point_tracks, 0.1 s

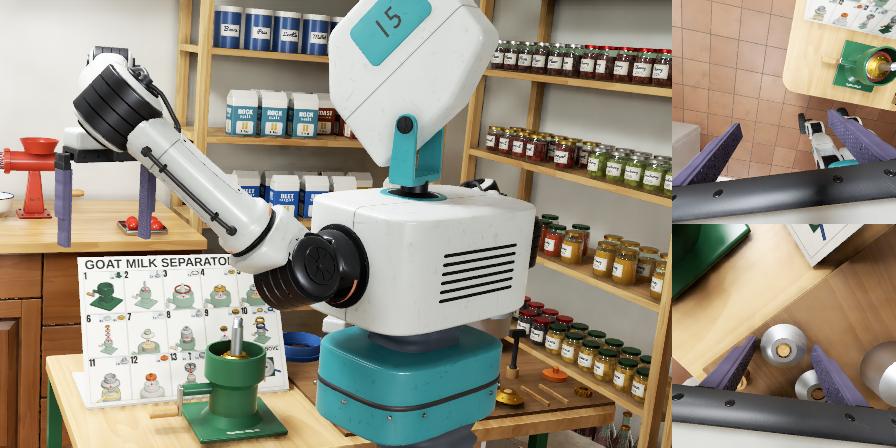R 4 340 1835, -8 98 20, 35 -16 92, 82. L -361 16 1402, -8 98 20, 72 -8 69, 128. Base. Camera 1530, 8 -98 -20
0: (342.2, 333.0, 1.811)
1: (328.4, 397.1, 1.788)
2: (345.6, 380.7, 1.882)
10: (107.1, 157.6, 1.378)
11: (145.6, 229.6, 1.453)
12: (60.5, 237.7, 1.351)
base: (0.000, 0.000, 0.000)

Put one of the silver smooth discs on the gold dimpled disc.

0: (341.8, 335.1, 1.812)
1: (327.8, 399.2, 1.789)
2: (345.0, 382.7, 1.883)
10: (107.2, 157.8, 1.378)
11: (145.7, 229.8, 1.453)
12: (60.6, 237.9, 1.351)
